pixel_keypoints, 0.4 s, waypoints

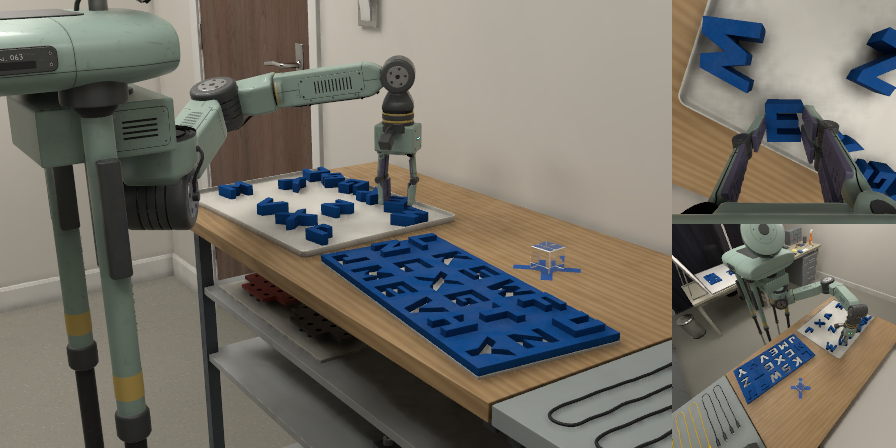R 127 -59 1779, 2 95 31, -92 -10 38, 44. Base. Camera 517, -2 -95 -30

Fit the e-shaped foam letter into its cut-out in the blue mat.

R561369500573457501548453499 B500500500
